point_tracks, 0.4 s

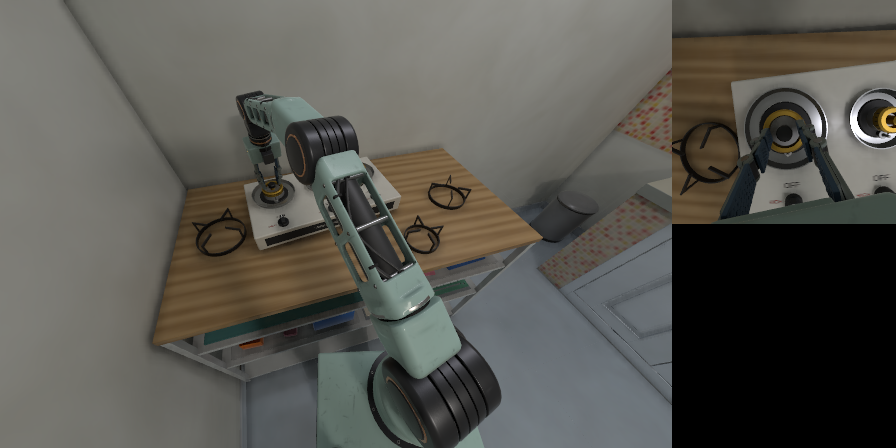R -238 -157 816, -9 52 85, 86 -38 32, 44. Camera 1513, 0 -66 -75
0: (263.7, 154.4, 0.714)
1: (261.1, 182.9, 0.806)
2: (277.9, 177.2, 0.826)

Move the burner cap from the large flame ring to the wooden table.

0: (263.7, 154.4, 0.714)
1: (263.8, 182.0, 0.809)
2: (275.4, 178.1, 0.823)
